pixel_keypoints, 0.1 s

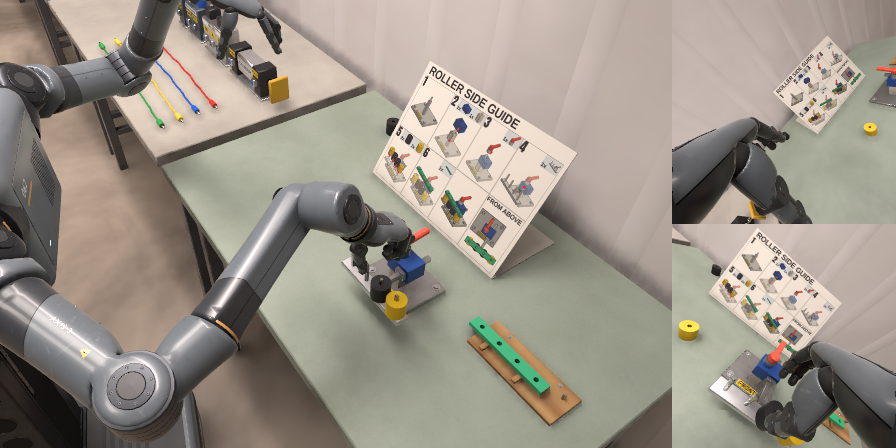R 76 61 989, 2 71 71, 83 -41 39, 52, tips 17 13 124, 27 81 125, 6 81 124, -13 41 61. L -182 -366 1173, 0 72 70, -95 21 -21, 96, tips 17 13 122, 29 -106 123, 6 -107 125, -18 -107 121. Base. Camera 892, 0 -72 -70

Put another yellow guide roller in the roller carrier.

R535444538516532532548505536t500497500i500503500m500503500r500499505 L406154501 B500500500
